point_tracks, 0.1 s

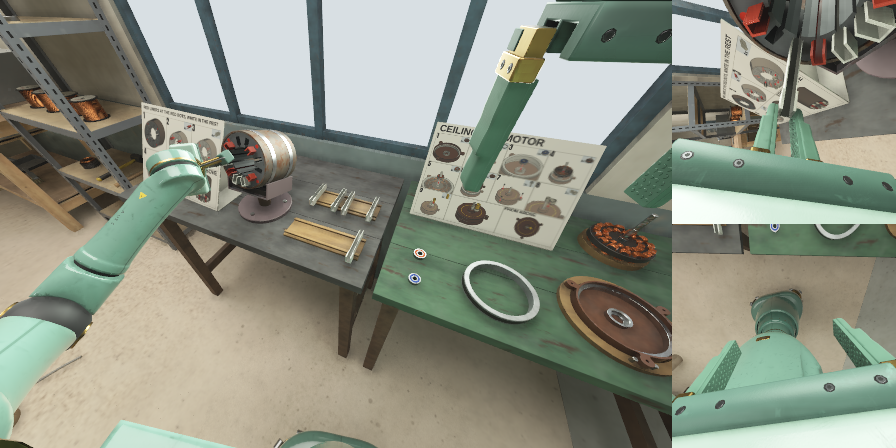R 167 -33 165, 0 71 70, 99 11 -12, 110. L -365 -153 602, -34 -29 89, 10 93 34, 15. Base. Camera 530, 0 -71 -70
0: (794.1, -104.4, 0.081)
1: (467.6, 170.4, 0.173)
2: (662.1, 186.3, 0.158)
10: (188.0, 169.6, 0.494)
11: (201.0, 172.8, 0.608)
12: (196.9, 159.4, 0.596)
base: (0.000, 0.000, 0.000)

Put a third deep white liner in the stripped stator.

0: (794.4, -104.4, 0.081)
1: (467.7, 170.4, 0.173)
2: (662.2, 186.4, 0.158)
10: (200.1, 167.7, 0.521)
11: (209.7, 168.3, 0.632)
12: (207.5, 160.9, 0.625)
